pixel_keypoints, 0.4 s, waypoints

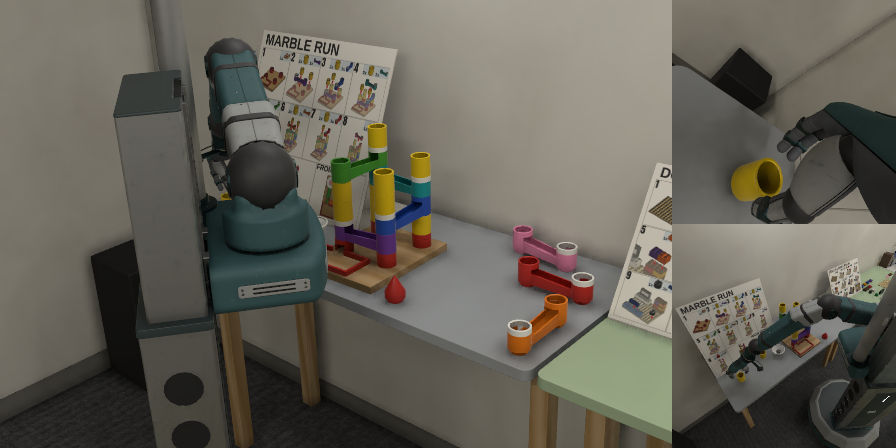R -269 -86 2205, 21 86 46, -43 -34 84, 56, tips 15 11 124, 21 82 125, 4 82 126. Base. Camera 855, -6 -92 -40

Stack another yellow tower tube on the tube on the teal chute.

R377393504396465505387453502t500505500i500495500m500494500 B500500500
